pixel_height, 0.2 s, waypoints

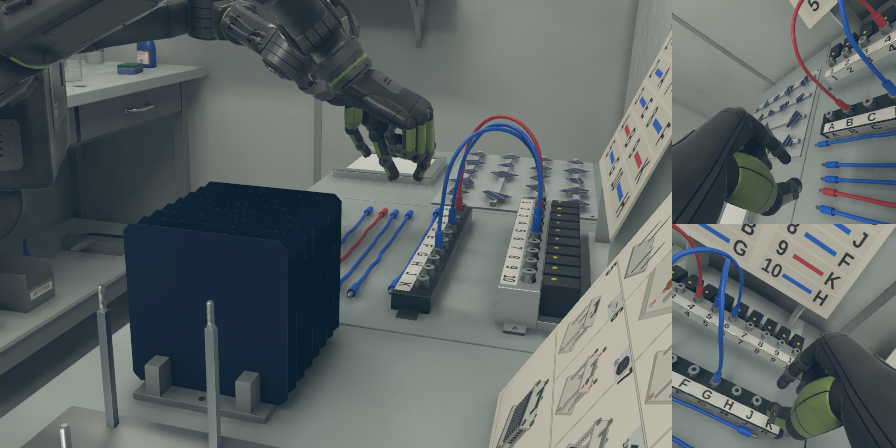R 94 226 938, 12 98 13, 95 -7 -31, 8, tips 15 30 124, 15 63 126, 6 43 73, -10 40 65, -21 39 59. L 70 255 1224, 20 93 30, -92 29 -26, 8, tips 15 -31 124, 15 -64 125, 6 -43 74, -10 -40 66, -21 -39 59. Base. Camera 391, 1 31 95, 100 -2 0

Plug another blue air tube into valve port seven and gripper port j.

R363175154487500507500t500501500i500500500m500500501r500500500l500500500 L362141138522514509499t500500499i499499500m500500499r500500500l500500500 B500500500
